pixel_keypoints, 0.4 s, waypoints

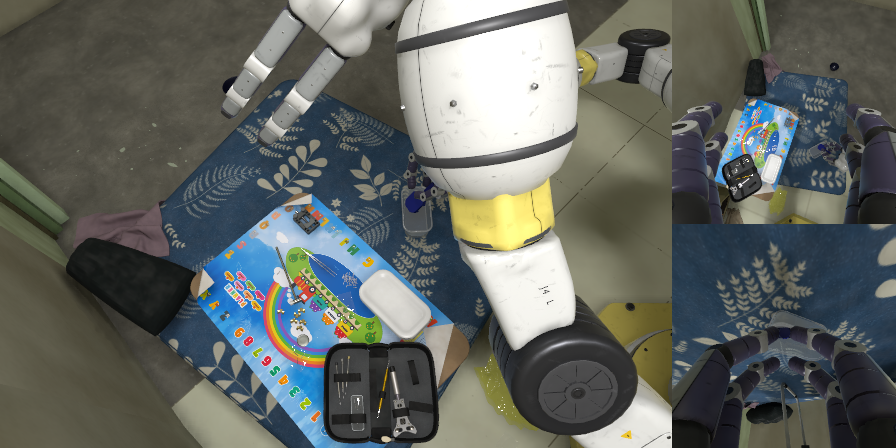R 268 -113 1458, -32 59 74, 41 79 -46, 15, tips 30 -19 236, 29 22 236, -29 20 235, -29 -20 235. L -55 -230 668, -43 17 88, 47 -79 38, 202, tips 29 117 235, 29 -117 235, -29 -117 235, -29 117 235. Camera 1454, -9 -46 -88

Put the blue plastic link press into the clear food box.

R605403500584439499588449502t500499499i500500499m500492500r500508500 L497182500497181500418337499
